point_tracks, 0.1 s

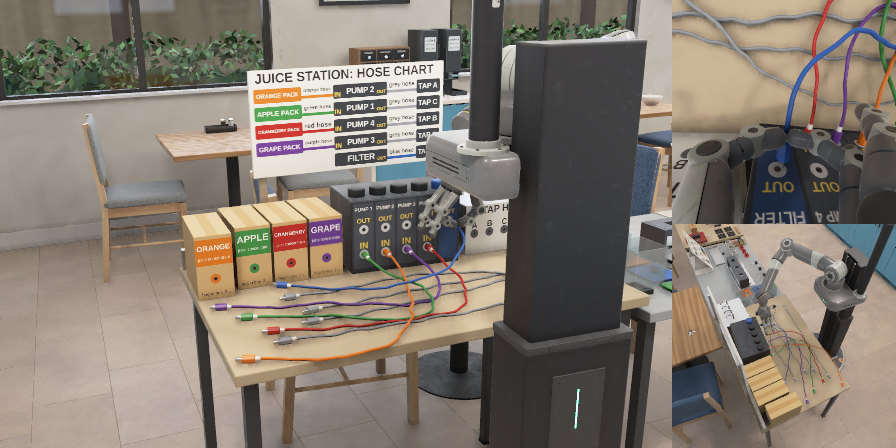R 329 6 1985, -9 96 28, -92 3 -39, 1, tips 0 -10 158, 30 95 176, 0 14 160, -30 94 176. Base. Camera 1508, -2 -96 -29
0: (462.4, 182.1, 1.951)
1: (459.6, 224.9, 1.989)
2: (453.1, 225.2, 1.980)
3: (0.000, -0.010, 0.158)
4: (0.030, 0.095, 0.176)
5: (0.000, 0.014, 0.160)
6: (-0.030, 0.094, 0.176)
base: (0.000, 0.000, 0.000)

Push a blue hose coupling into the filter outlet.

0: (463.3, 182.3, 1.948)
1: (460.4, 225.2, 1.986)
2: (454.1, 225.4, 1.978)
3: (0.000, 0.007, 0.146)
4: (0.030, 0.095, 0.177)
5: (0.000, -0.012, 0.143)
6: (-0.030, 0.095, 0.176)
